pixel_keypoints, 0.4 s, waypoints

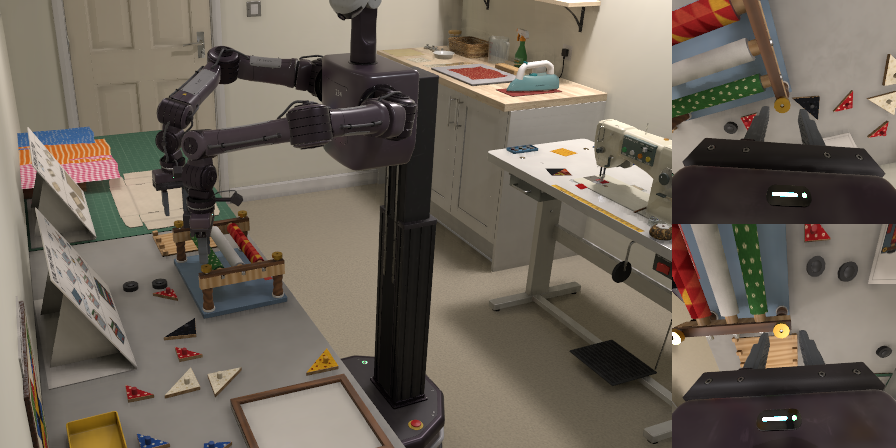R -453 -40 2078, -2 91 41, -90 16 -40, 42. L -328 75 1831, -1 91 41, 5 41 -91, 42. Base. Camera 997, 1 -91 -41

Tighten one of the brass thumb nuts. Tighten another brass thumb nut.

R338418501351475500330480501 L366476501 B500500500
